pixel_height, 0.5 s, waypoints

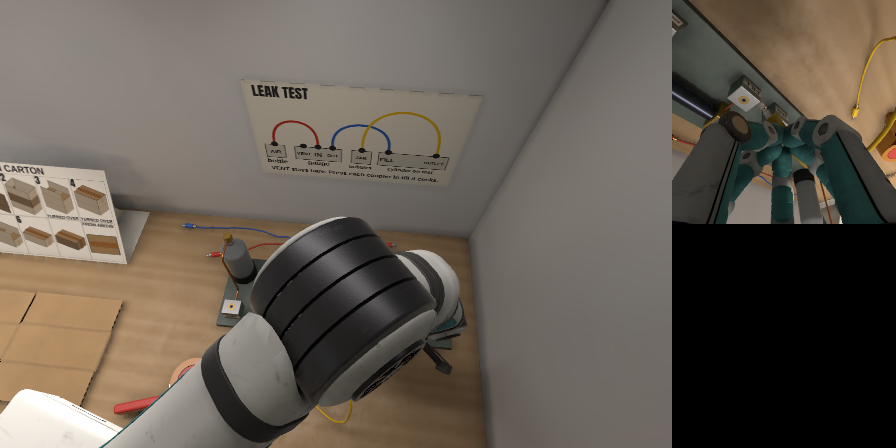R 109 850 236, -24 96 11, -96 -25 14, 9, tips 0 -12 144, 9 -4 143, 9 9 144, -9 9 145, -9 -4 143. Base. Camera 1069, 0 85 53, 100 0 0

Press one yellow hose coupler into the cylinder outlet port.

R384330185513543526491t500503499i496502498m494495496r506494496l503501498 B500500500
